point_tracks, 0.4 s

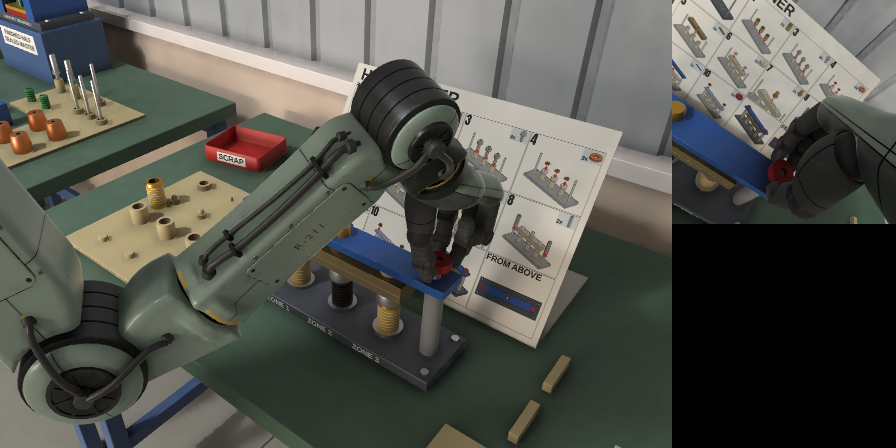R 120 41 710, 0 83 56, 63 -44 64, 22, tips 20 36 148, 31 76 150, 8 77 149, -13 49 73. Base. Camera 597, -1 -83 -56
0: (447.4, 168.3, 0.643)
1: (427.6, 266.7, 0.697)
2: (446.4, 249.9, 0.724)
3: (0.020, 0.036, 0.148)
4: (0.031, 0.076, 0.150)
5: (0.008, 0.077, 0.149)
6: (-0.013, 0.049, 0.073)
base: (0.000, 0.000, 0.000)

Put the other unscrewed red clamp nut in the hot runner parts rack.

0: (448.7, 159.8, 0.638)
1: (432.2, 256.7, 0.696)
2: (444.4, 245.9, 0.713)
3: (0.021, 0.053, 0.143)
4: (0.030, 0.067, 0.147)
5: (0.008, 0.068, 0.146)
6: (-0.013, 0.051, 0.068)
base: (0.000, 0.000, 0.001)
